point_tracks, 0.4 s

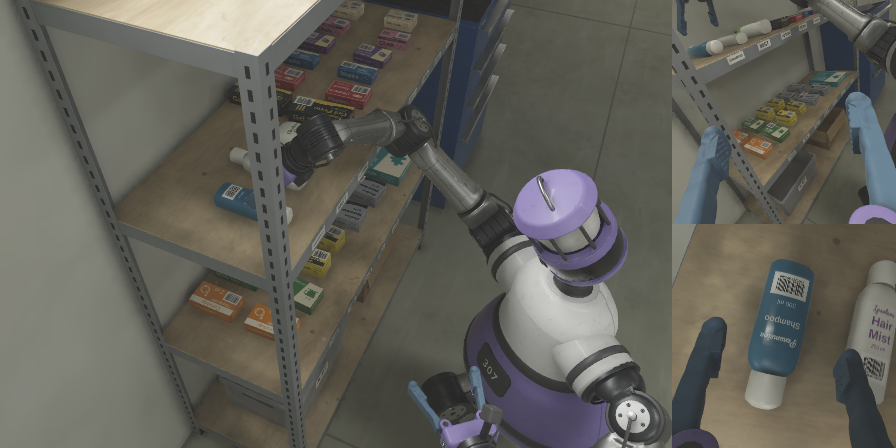R -148 -80 1200, -57 36 74, 42 -65 63, 94. L 190 279 1012, -25 -65 72, 97 -18 18, 100. Camera 1404, 0 -69 -72
0: (293.7, 159.0, 1.111)
1: (250.3, 201.5, 1.164)
2: (277.2, 168.2, 1.236)
10: (472.2, 445.0, 0.926)
11: (475.0, 374.1, 1.022)
12: (411.1, 389.4, 1.001)

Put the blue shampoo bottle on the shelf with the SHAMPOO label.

0: (320.7, 141.7, 1.058)
1: (272.9, 187.2, 1.108)
2: (298.5, 153.2, 1.181)
10: (472.3, 445.1, 0.926)
11: (475.1, 374.1, 1.022)
12: (411.2, 389.5, 1.001)
